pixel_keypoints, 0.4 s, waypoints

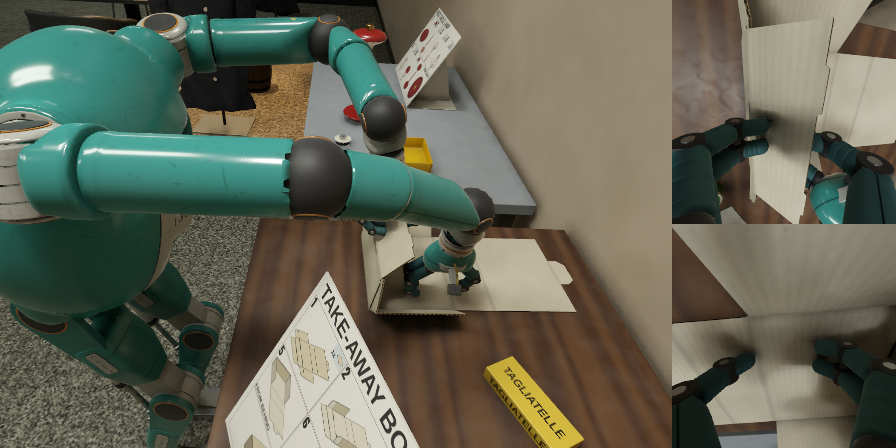R 194 128 851, -6 63 77, -100 -5 -3, 60, tips 0 -39 137, 12 38 138, -12 38 138. L 113 10 845, 16 77 62, 99 -14 -8, 27, tips 0 22 130, 12 -22 131, -12 -23 132. Base. Camera 637, 5 -78 -63

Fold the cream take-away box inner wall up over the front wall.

R611553510617604510575601510t500500501i500500504m500500500 L530410492556484492519492494t500513502i500481502m500482501 B500500500
